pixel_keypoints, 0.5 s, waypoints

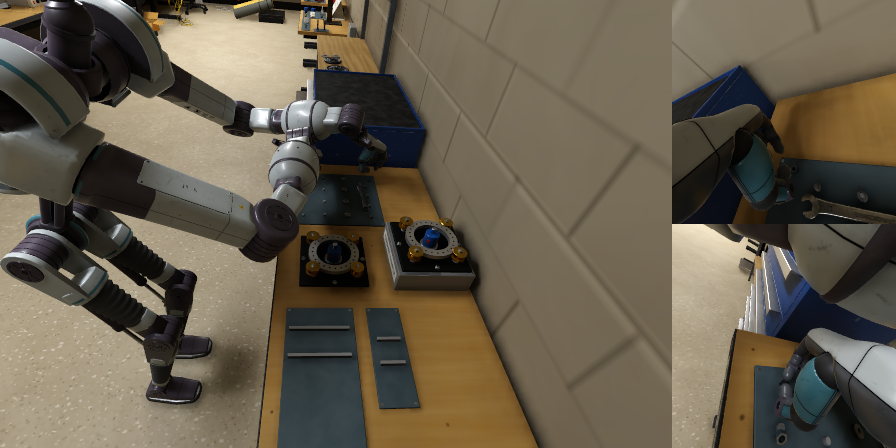R -107 -185 1318, -9 74 66, 42 -58 70, 0, tips 24 43 133, 27 71 135, 9 54 89. L 139 -211 1306, -8 75 65, -81 33 -49, 11, tips 24 -35 133, 26 -79 136, 8 -54 93. Base. Camera 1554, 8 -74 -66

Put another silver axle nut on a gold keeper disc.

R474390500471431500474428500t501507498i501494497m500500494 L539382505532424508536422503t500498500i500500499m501500501 B500500500
